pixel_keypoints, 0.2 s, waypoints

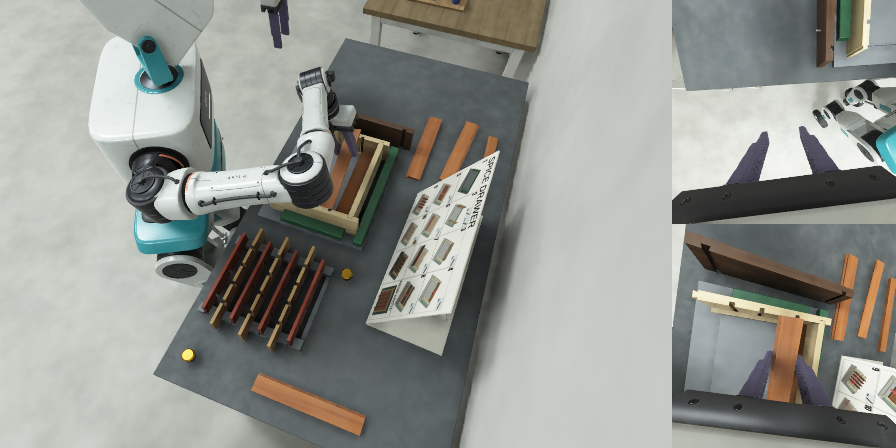R 27 -205 1178, 29 44 85, 90 16 -40, 41. L -168 -576 1304, 0 51 86, -28 83 -49, 56. Base. Camera 1021, 0 -51 -86

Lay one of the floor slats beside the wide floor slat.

R496351505501390503517393506 B500500500
